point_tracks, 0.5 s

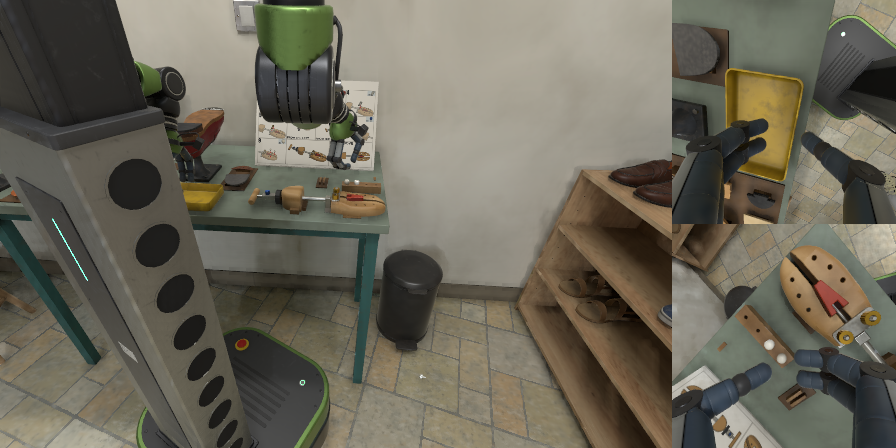R 39 -170 919, 17 81 56, -65 52 -55, 22, tips 0 -20 129, 12 18 131, -12 19 130. L -402 -107 832, -1 72 69, -1 69 -72, 36, tips 0 27 145, 12 -25 146, -12 -26 146. Base. Camera 1265, 2 -83 -56
0: (342.0, 123.5, 0.852)
1: (352.9, 161.4, 0.931)
2: (343.9, 167.4, 0.908)
3: (0.000, -0.020, 0.129)
4: (0.012, 0.018, 0.131)
5: (-0.012, 0.019, 0.130)
10: (165.3, 140.8, 0.748)
11: (177.7, 188.6, 0.812)
12: (185.3, 175.8, 0.852)
13: (0.000, 0.027, 0.145)
14: (0.012, -0.025, 0.146)
15: (-0.012, -0.026, 0.146)
base: (0.000, 0.000, 0.000)

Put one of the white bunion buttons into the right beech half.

0: (347.0, 135.2, 0.898)
1: (350.3, 171.8, 0.978)
2: (342.3, 175.7, 0.956)
3: (0.000, -0.018, 0.129)
4: (0.012, 0.016, 0.129)
5: (-0.012, 0.016, 0.130)
10: (165.4, 140.8, 0.749)
11: (177.8, 188.6, 0.812)
12: (185.3, 175.8, 0.852)
14: (0.012, -0.026, 0.146)
